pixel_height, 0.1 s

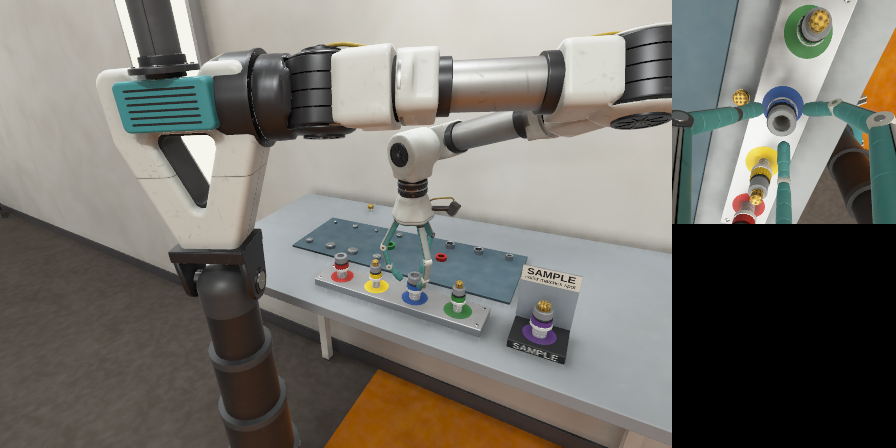R 139 482 724, 2 100 1, -71 2 -71, 48, tips 0 -32 199, 26 15 199, -26 15 199. Base. Camera 561, -3 42 91, 100 8 0

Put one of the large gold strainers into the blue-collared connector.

R413275079500500500501t500501500i500500500m499501500
